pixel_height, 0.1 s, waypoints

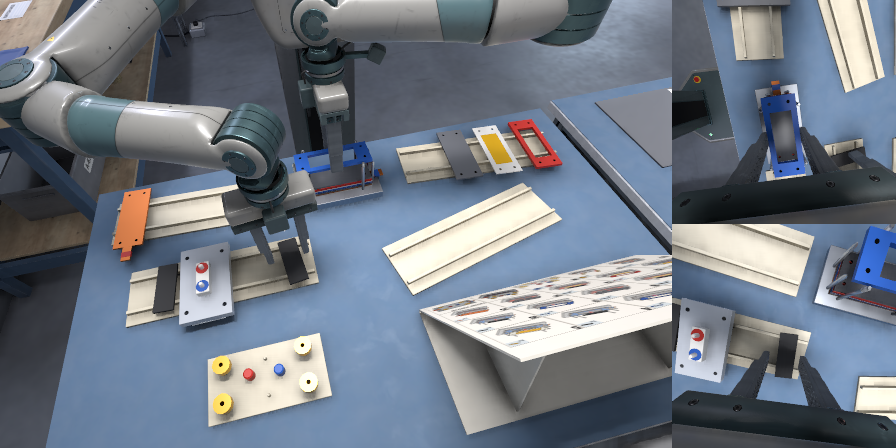R -118 548 324, 0 100 0, 95 0 32, 54. L -32 500 512, 2 100 -7, 22 -7 -97, 57. Base. Camera 603, -4 82 57, 100 5 0

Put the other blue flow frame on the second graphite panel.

R286249055500499500500 L333160087500498500491 B500500500
